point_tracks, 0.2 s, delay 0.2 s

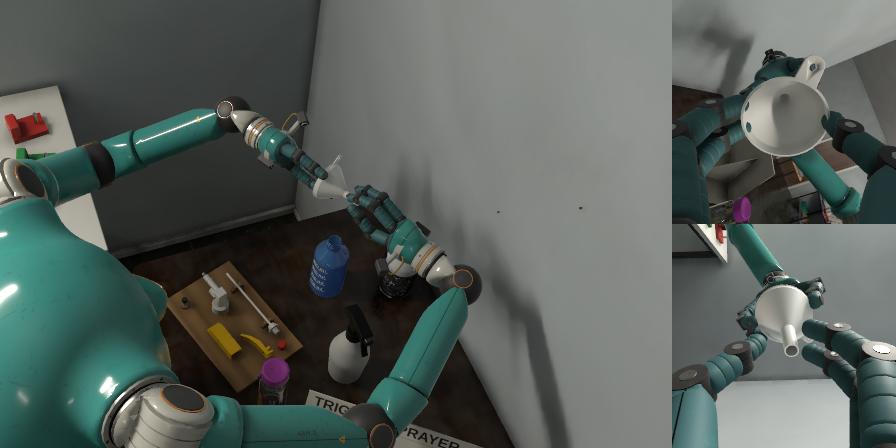R 37 -36 1524, -75 -60 29, 10 -54 -84, 29, tips 0 -23 146, 12 23 147, -12 23 147. L -19 -78 1545, 76 56 -35, -21 -29 -93, 59, tips 0 40 145, 12 -36 146, -12 -36 147. Base. Camera 2300, 11 -56 -82
0: (408.0, 243.8, 1.489)
1: (354.2, 210.5, 1.544)
2: (357.6, 195.3, 1.503)
3: (0.000, -0.023, 0.146)
4: (0.012, 0.023, 0.147)
5: (-0.012, 0.023, 0.147)
10: (276.0, 144.8, 1.587)
11: (319.7, 172.1, 1.508)
12: (329.4, 187.0, 1.582)
13: (0.000, 0.040, 0.145)
14: (0.012, -0.036, 0.146)
15: (-0.012, -0.036, 0.147)
base: (0.000, 0.000, 0.000)

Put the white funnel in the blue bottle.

0: (427.7, 259.7, 1.477)
1: (372.7, 225.8, 1.533)
2: (376.9, 210.2, 1.490)
3: (0.000, -0.024, 0.146)
10: (284.5, 139.0, 1.581)
11: (330.0, 176.8, 1.526)
12: (333.5, 185.1, 1.588)
13: (0.000, 0.026, 0.143)
14: (0.012, -0.025, 0.144)
15: (-0.012, -0.025, 0.145)
